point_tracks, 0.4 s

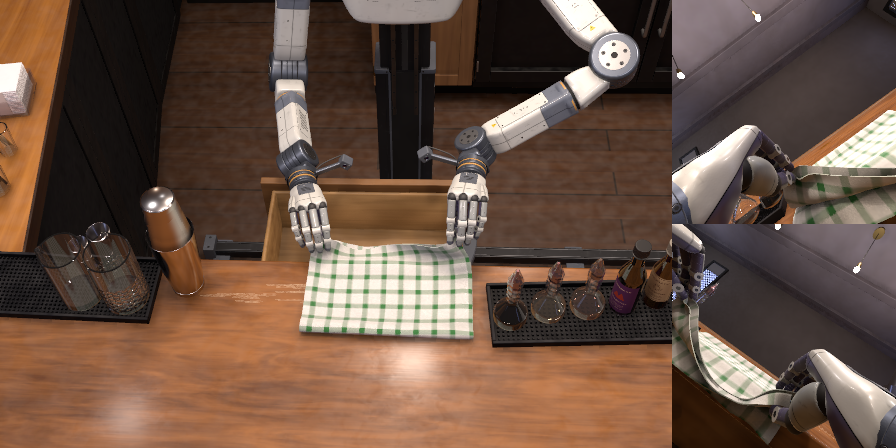R -24 43 1716, 20 98 -6, 5 -7 -100, 20, tips 15 26 125, 21 60 125, 4 62 126, -12 64 122, -28 61 109. L 228 27 1645, -14 99 -5, 18 7 98, 0, tips 14 -38 126, 20 -52 126, 2 -51 127, -13 -47 122, -27 -49 109. Base. Camera 2453, -7 -61 -79
0: (311.3, 186.3, 1.723)
1: (322.7, 244.5, 1.736)
2: (323.4, 243.6, 1.696)
3: (0.015, 0.026, 0.125)
4: (0.021, 0.060, 0.125)
5: (0.004, 0.062, 0.126)
6: (-0.012, 0.064, 0.122)
7: (-0.028, 0.061, 0.109)
10: (460.6, 176.0, 1.650)
11: (452.6, 237.2, 1.655)
12: (452.1, 236.7, 1.635)
13: (0.014, -0.038, 0.126)
14: (0.020, -0.052, 0.126)
15: (0.002, -0.051, 0.127)
16: (-0.013, -0.047, 0.122)
17: (-0.027, -0.049, 0.109)
base: (0.000, 0.000, 0.000)

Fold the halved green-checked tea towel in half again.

0: (311.2, 186.5, 1.730)
1: (322.8, 244.3, 1.733)
2: (323.2, 243.7, 1.710)
3: (0.015, 0.035, 0.125)
4: (0.021, 0.052, 0.125)
5: (0.004, 0.052, 0.126)
6: (-0.012, 0.055, 0.122)
7: (-0.028, 0.053, 0.109)
10: (460.7, 176.0, 1.650)
11: (452.7, 237.2, 1.655)
12: (452.2, 236.7, 1.635)
13: (0.019, -0.075, 0.108)
14: (0.020, -0.033, 0.117)
15: (0.005, -0.038, 0.120)
